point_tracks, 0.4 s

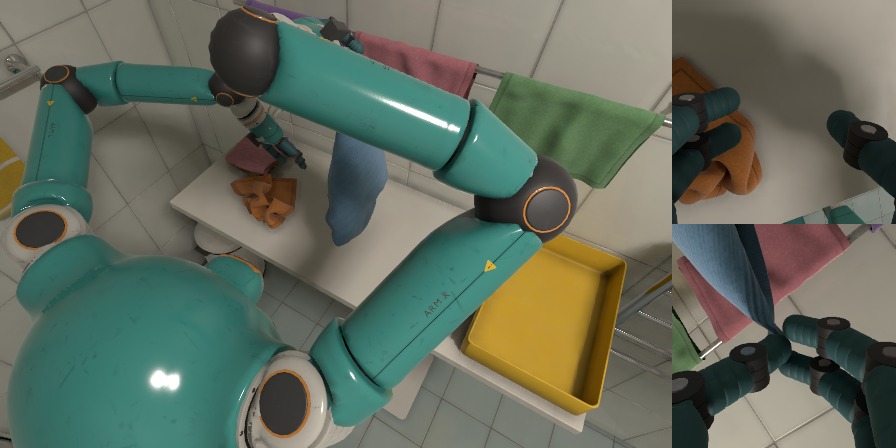R 24 -235 538, 43 -35 83, -59 -81 -3, 0, tips 0 -5 142, 12 8 145, -12 3 144. L -104 -156 923, 45 47 76, 66 39 -64, 50, tips 0 34 146, 12 -33 147, -12 -33 146. Base. Camera 1667, -2 -61 -79
0: (311.0, 54.8, 0.438)
1: (356.3, 62.0, 0.538)
2: (347.9, 50.3, 0.538)
3: (0.000, -0.005, 0.142)
4: (0.012, 0.008, 0.145)
5: (-0.012, 0.003, 0.144)
10: (262.1, 125.8, 0.832)
11: (300.6, 162.9, 0.900)
12: (283.5, 154.5, 0.945)
13: (0.000, 0.034, 0.146)
14: (0.012, -0.033, 0.147)
15: (-0.012, -0.033, 0.146)
base: (0.000, 0.000, 0.000)

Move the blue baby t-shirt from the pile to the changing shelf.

0: (310.8, 54.8, 0.438)
1: (356.2, 62.0, 0.538)
2: (347.8, 50.3, 0.537)
3: (0.000, 0.004, 0.138)
4: (0.012, -0.002, 0.141)
5: (-0.012, -0.002, 0.141)
10: (261.9, 126.0, 0.832)
11: (300.5, 163.0, 0.900)
12: (283.5, 154.7, 0.945)
13: (0.000, 0.035, 0.145)
14: (0.012, -0.034, 0.147)
base: (-0.027, -0.049, -0.082)
